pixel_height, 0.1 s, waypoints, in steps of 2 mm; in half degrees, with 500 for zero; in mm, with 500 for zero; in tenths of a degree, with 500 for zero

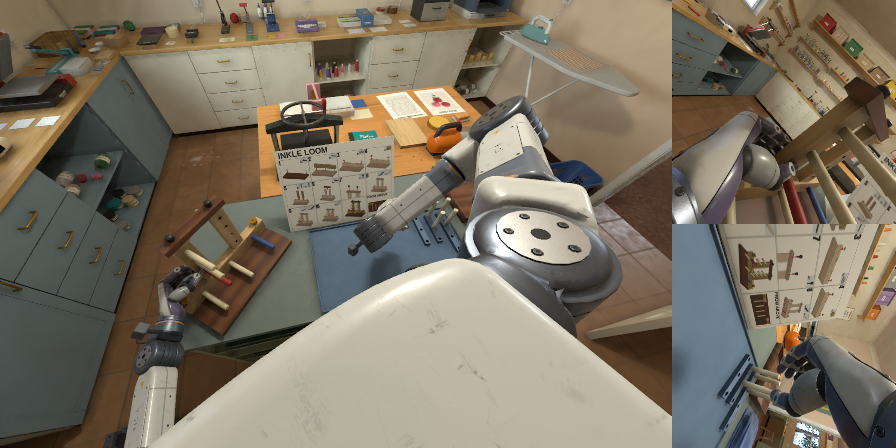R 211 589 415, 79 59 15, -21 3 98, 25, tips 15 27 124, 21 66 126, 4 67 126, -13 67 122, -28 69 109. L -402 614 264, 49 11 87, 87 2 -49, 16, tips 18 -32 124, 23 -63 127, 3 -63 126, -12 -63 122, -27 -59 108. Base. Camera 1610, 0 82 57, 100 0 0

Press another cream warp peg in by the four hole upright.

R440209498521463458499t500499500i501500500m500500500l500500500 L197269494502499496486t502471487i498520492m500508497r501503499l500500500 B500500500
